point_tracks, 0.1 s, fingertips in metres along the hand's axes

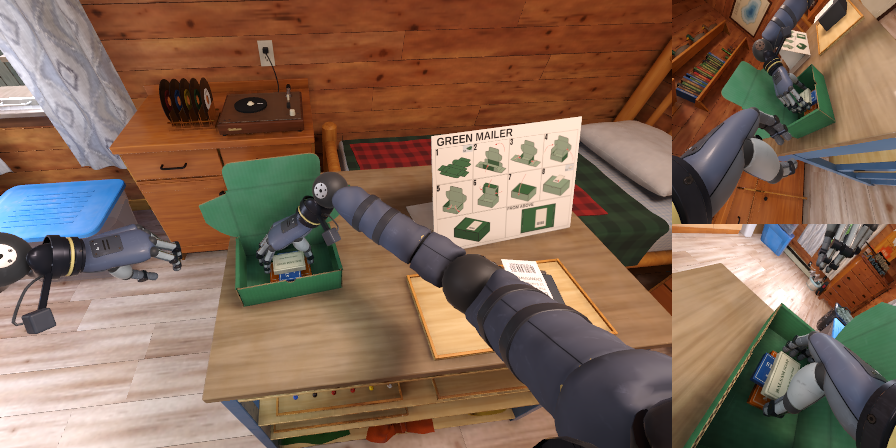R -113 94 721, -1 70 72, -98 15 -16, 87, tips 15 -5 124, 21 97 125, 4 97 125, -12 98 122, -28 97 106. L -333 87 583, 9 42 90, -84 52 -15, 30, tips 15 -24 124, 24 -69 125, 7 -69 125, -10 -40 66, -22 -39 59. Base. Head -12 46. Camera 633, 0 -69 -72
0: (282.0, 227.8, 0.635)
1: (309.9, 258.6, 0.729)
2: (264.9, 266.2, 0.712)
3 thumb: (0.015, -0.005, 0.124)
4 index: (0.021, 0.097, 0.125)
5 middle: (0.004, 0.097, 0.125)
6 ring: (-0.012, 0.098, 0.122)
7 little: (-0.028, 0.097, 0.106)
10: (115.3, 245.9, 0.475)
11: (149.8, 275.1, 0.579)
12: (173.9, 261.2, 0.587)
13 thumb: (0.015, -0.024, 0.124)
14 index: (0.024, -0.069, 0.125)
15 middle: (0.007, -0.069, 0.125)
16 ring: (-0.010, -0.040, 0.066)
17 little: (-0.022, -0.039, 0.059)
base: (0.000, 0.000, 0.000)
head: (-0.218, 0.803)

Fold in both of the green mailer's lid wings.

0: (281.8, 227.1, 0.633)
1: (309.8, 258.1, 0.728)
2: (264.6, 265.7, 0.711)
3 thumb: (0.015, -0.004, 0.124)
4 index: (0.021, 0.098, 0.125)
5 middle: (0.004, 0.098, 0.125)
6 ring: (-0.012, 0.098, 0.121)
7 little: (-0.028, 0.098, 0.105)
10: (115.3, 245.9, 0.474)
11: (149.9, 275.1, 0.579)
12: (173.9, 261.2, 0.586)
17 little: (-0.021, -0.039, 0.059)
